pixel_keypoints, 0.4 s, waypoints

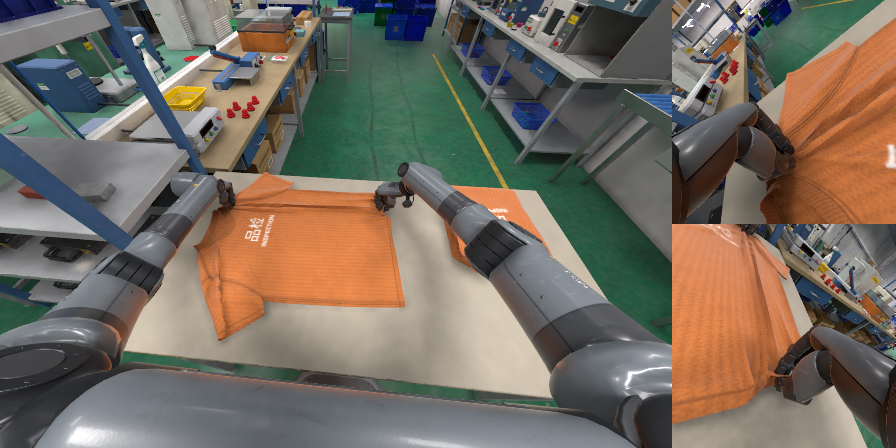R 179 -63 865, -2 60 80, -77 -52 37, 0, tips 17 38 121, 24 52 122, 6 54 122, -13 53 121. L -409 -79 874, 0 61 79, -5 79 -61, 0, tips 17 -33 124, 24 -49 124, 6 -49 125, -13 -48 121. Base. Head 5 52. Camera 658, 0 -62 -79

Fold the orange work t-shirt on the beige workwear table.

R548439506545475505541471505t504523490i499488495m500494498r500497500 L382435506394473504396468504t504470488i499518491m500511494r500499500 B500500500 E499500
